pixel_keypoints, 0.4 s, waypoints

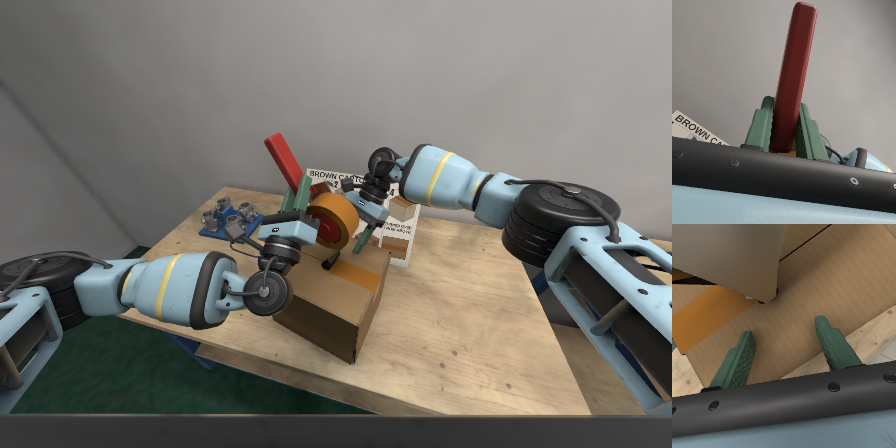R 30 44 578, -44 86 27, -64 -51 58, 64. L -70 -79 438, 18 -92 34, 77 -8 -63, 22. Base. Head 0 41. Camera 1439, 0 -75 -66

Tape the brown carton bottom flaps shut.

R531465507523541503499512511 L411509607428431631424437599 B500500500
